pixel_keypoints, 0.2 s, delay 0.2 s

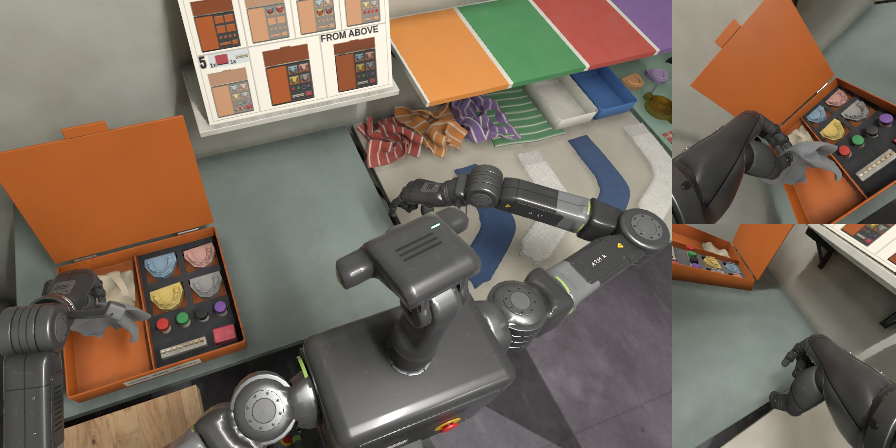R 166 -13 1145, -23 55 80, -85 -51 11, 28, tips 15 17 124, 15 76 126, 6 43 74, -10 40 66, -22 40 59. L -444 151 886, -8 49 87, 21 86 -47, 1, tips 14 -41 123, 21 -56 125, 5 -56 125, -13 -51 122, -28 -52 109. Base. Camera 1901, 7 -51 -86

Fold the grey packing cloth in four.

R586445500t500500500i500500500m500500500r500500500l501500500 L236582500262625501262613499t503485494i499509497m500505498r500499500l500500500 B500500500
